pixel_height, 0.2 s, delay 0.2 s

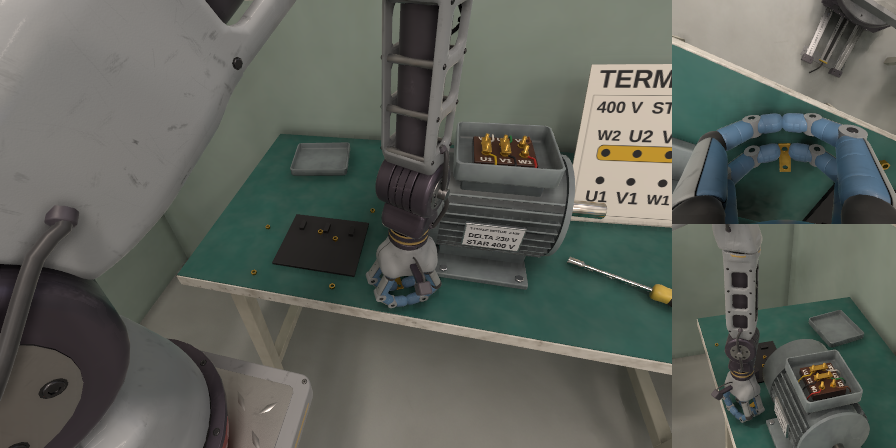R 81 537 380, 0 100 0, -98 0 -18, 0, tips 18 -7 130, 18 5 130, -18 12 131, -18 -12 131. Base. Camera 535, -5 68 73, 100 7 0

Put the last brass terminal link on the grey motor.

R406302000500500500501t500502499i500497498m500495498r500505498 B500500500
